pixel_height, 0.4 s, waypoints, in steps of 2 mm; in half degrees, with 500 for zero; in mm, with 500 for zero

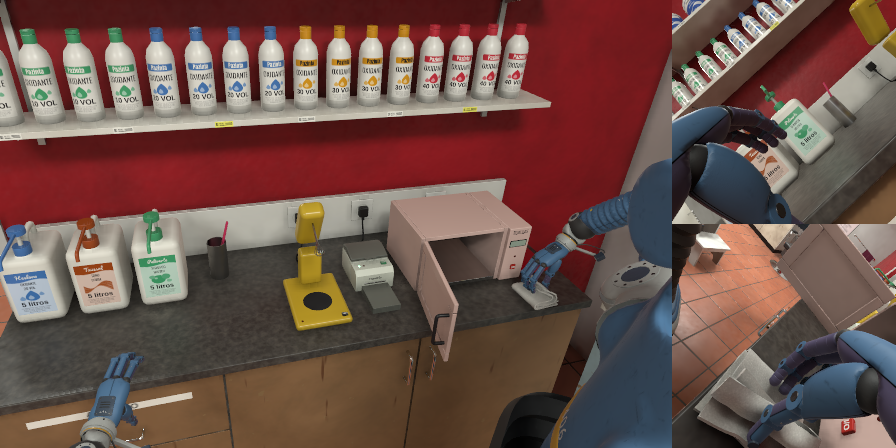R 674 923 1230, -13 99 -5, -92 -14 -36, 46, tips 14 10 144, 23 71 142, 6 71 142, -10 67 137. L -440 895 767, -5 65 76, 4 76 -65, 116, tips 15 27 139, 23 -111 142, 6 -111 142, -10 -112 137. Camera 1821, 1 50 87, 100 -3 0

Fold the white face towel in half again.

R539286449500500500499t500500499i500502500m500501501r499505500 L134390463
